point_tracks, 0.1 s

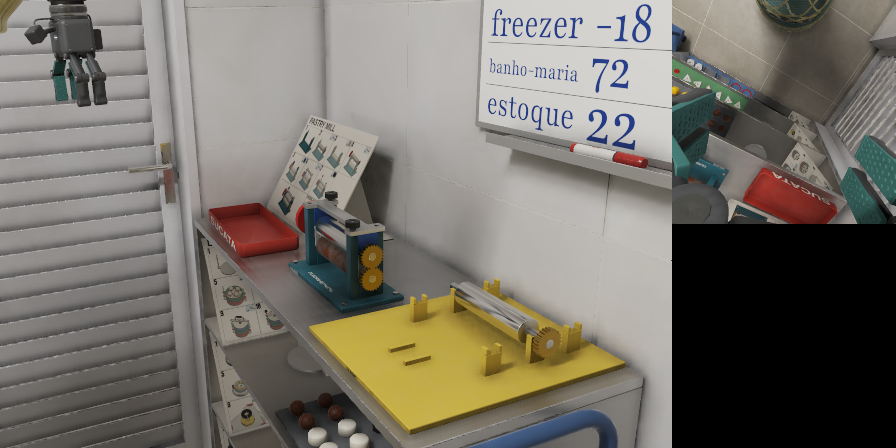R -474 -226 1235, 2 95 30, -62 -22 75, 112. Base. Camera 546, -2 -95 -30
0: (70.9, 34.3, 1.198)
1: (92.6, 104.6, 1.186)
2: (68.7, 98.4, 1.284)
base: (0.000, 0.000, 0.000)

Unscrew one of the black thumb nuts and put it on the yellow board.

0: (74.1, 35.4, 1.202)
1: (95.4, 105.5, 1.189)
2: (71.4, 99.2, 1.287)
base: (0.034, 0.000, -0.025)
